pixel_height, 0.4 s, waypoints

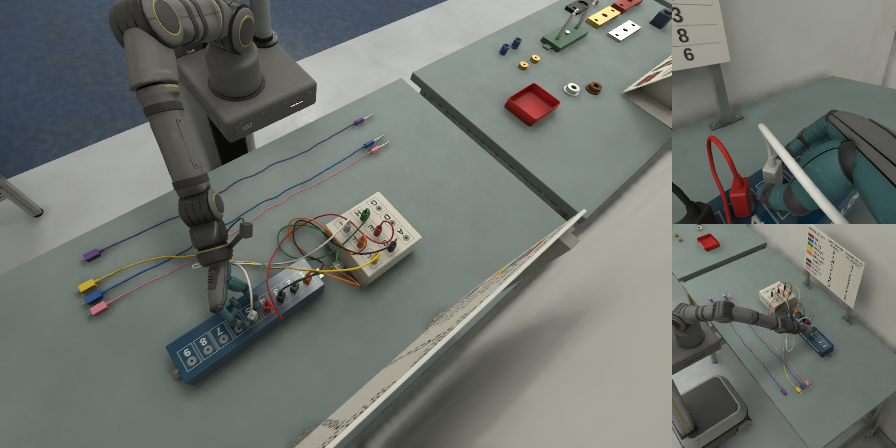R -97 676 171, 67 67 -32, -39 -5 -92, 14, tips 13 21 104, 13 59 106, 5 37 58. Base. Camera 747, 8 87 48, 100 -10 0

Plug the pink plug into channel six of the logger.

R222304121500500500499t500500500i500500500m500499503 B500500500
